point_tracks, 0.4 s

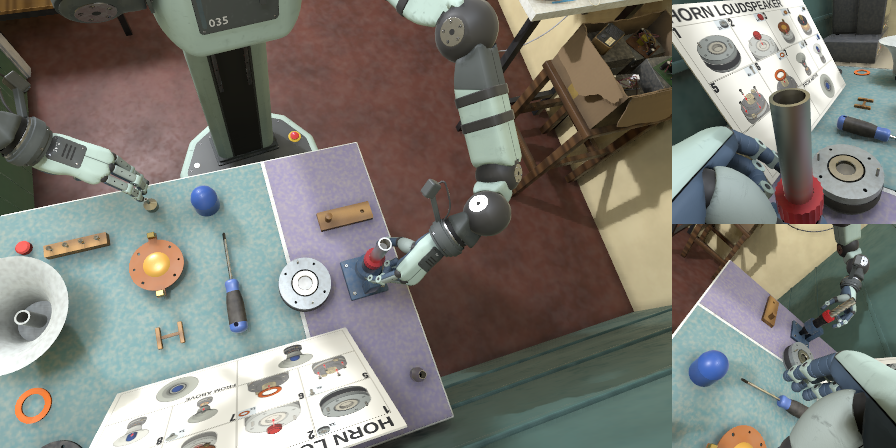R -355 -69 638, -10 35 93, 99 13 6, 81, tips 13 -10 103, 18 89 104, 3 89 105, -11 90 102. L 71 65 714, -70 2 72, 35 -87 36, 34, tips 12 -7 104, 13 -71 105, 5 -36 62, -8 -34 55. Base. Camera 807, 10 -34 -93
0: (71.4, 137.8, 0.526)
1: (76.8, 174.7, 0.635)
2: (142.3, 183.6, 0.641)
3: (0.013, -0.010, 0.103)
4: (0.018, 0.089, 0.104)
5: (0.003, 0.089, 0.105)
6: (-0.011, 0.090, 0.102)
10: (434.4, 263.4, 0.628)
11: (379.7, 246.1, 0.724)
12: (370.2, 273.5, 0.705)
13: (0.012, -0.007, 0.104)
14: (0.013, -0.071, 0.105)
15: (0.005, -0.036, 0.062)
16: (-0.008, -0.034, 0.055)
base: (0.000, 0.000, 0.000)

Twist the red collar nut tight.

0: (71.3, 137.7, 0.526)
1: (76.8, 174.7, 0.635)
2: (142.2, 183.5, 0.641)
10: (437.0, 248.3, 0.637)
11: (376.0, 244.0, 0.724)
12: (375.2, 273.6, 0.705)
13: (0.013, -0.008, 0.104)
